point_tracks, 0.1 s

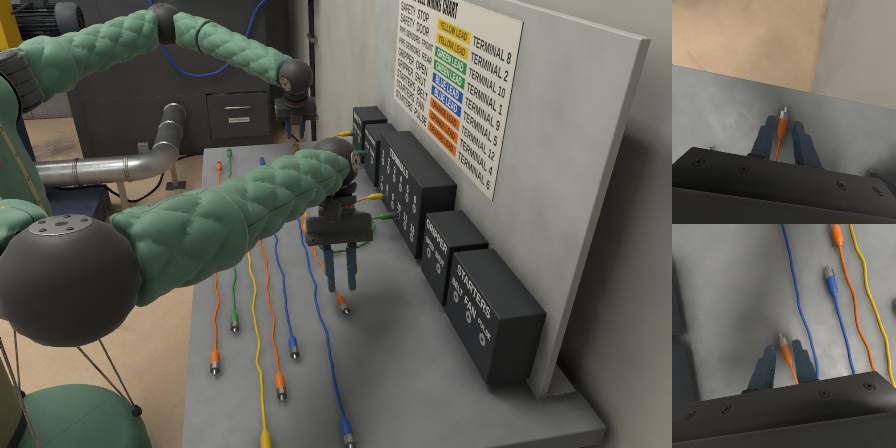R 10 104 905, 7 99 10, -99 8 -14, 25. L -118 -264 1528, -7 57 82, 99 -7 14, 25. Base. Camera 600, 0 -86 -51
0: (336.2, 213.9, 0.894)
1: (353.5, 281.5, 0.909)
2: (328.1, 284.0, 0.902)
10: (294.9, 101.7, 1.430)
11: (302.2, 132.4, 1.531)
12: (286.8, 133.2, 1.525)
base: (0.000, 0.000, 0.000)

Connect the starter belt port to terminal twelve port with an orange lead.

0: (335.3, 215.5, 0.897)
1: (353.6, 282.5, 0.913)
2: (328.5, 285.6, 0.905)
10: (295.4, 104.9, 1.434)
11: (302.8, 135.3, 1.535)
12: (287.5, 136.2, 1.529)
